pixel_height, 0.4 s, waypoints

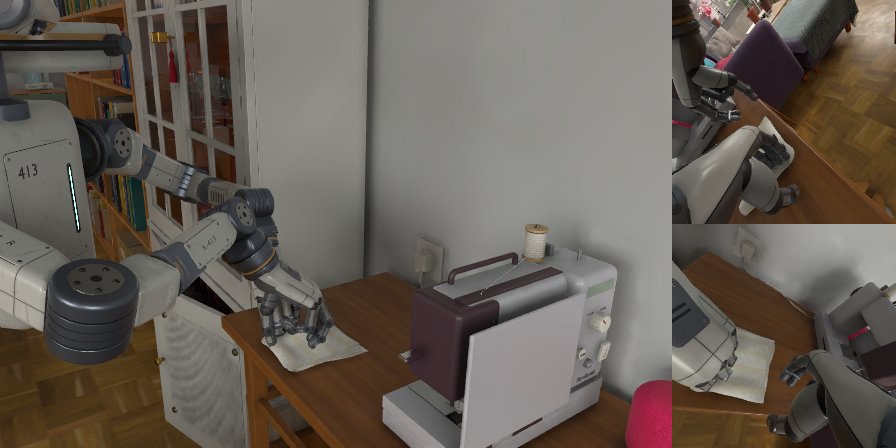R -68 443 764, -8 100 -1, 97 8 21, 47, tips 15 15 124, 21 78 125, 4 78 125, -8 30 78, -19 32 73. L -123 490 896, 6 99 16, -31 -13 94, 36, tips 15 -21 124, 21 -72 125, 4 -72 125, -12 -72 122, -27 -75 109. Camera 512, 0 32 95, 100 0 0

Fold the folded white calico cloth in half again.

R287341061523501505500t500500500m500500500r500500501l502500501 L269323022500500500500t500500500i500499500m500500501l500500500
